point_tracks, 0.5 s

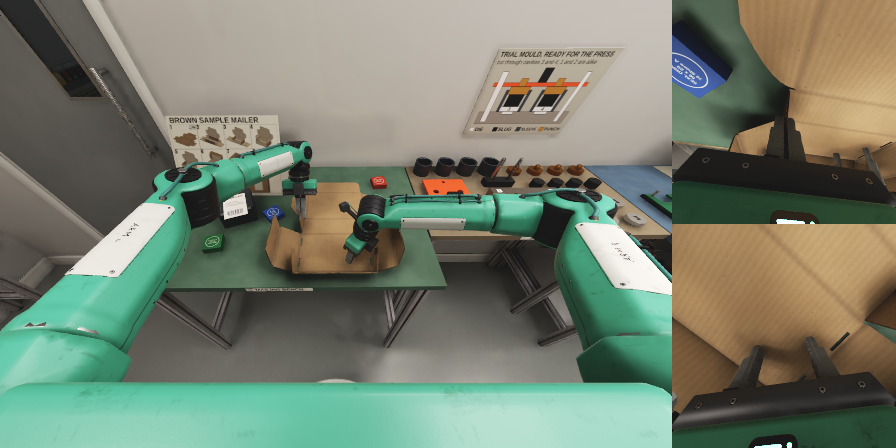R 63 93 722, -13 58 81, 63 -58 51, 58. L -121 -34 791, 0 94 34, 100 0 -1, 2. Base. Head 0 48. Camera 616, 0 -67 -74
0: (363.0, 231.4, 0.626)
1: (347.2, 259.8, 0.702)
2: (361.5, 244.2, 0.742)
10: (298.6, 179.1, 0.751)
11: (303.8, 213.3, 0.791)
12: (297.5, 213.4, 0.791)
base: (0.000, 0.000, 0.000)
head: (0.000, 0.837)

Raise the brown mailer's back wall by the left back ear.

0: (362.3, 234.9, 0.635)
1: (346.7, 262.7, 0.711)
2: (360.9, 247.1, 0.751)
10: (297.9, 183.0, 0.696)
11: (303.4, 214.4, 0.771)
12: (296.4, 214.2, 0.770)
